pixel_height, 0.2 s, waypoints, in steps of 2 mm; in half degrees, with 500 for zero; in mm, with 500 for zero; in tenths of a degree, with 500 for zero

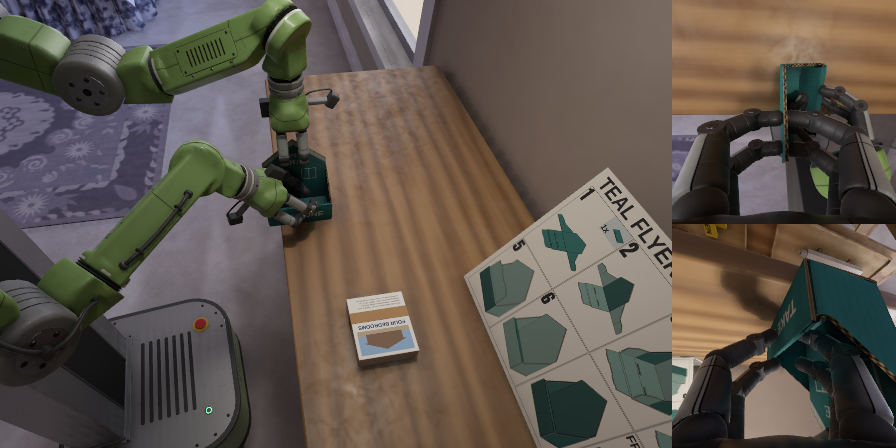R -57 619 551, 60 72 34, -48 -1 88, 18, tips 19 -14 144, 18 20 149, -18 21 142, -18 -12 142. L -77 543 606, 1 100 -3, 15 -3 -99, 0, tips 19 7 129, 18 -8 128, -18 -7 128, -18 8 127. Base. Camera 1406, 1 78 63, 100 -1 0

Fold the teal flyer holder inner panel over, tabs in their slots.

R303213383498501504486t500500500i500492498m500500500r500486506 L292158427500500501500t500486491i500520486m500520485r500480488 B500500500
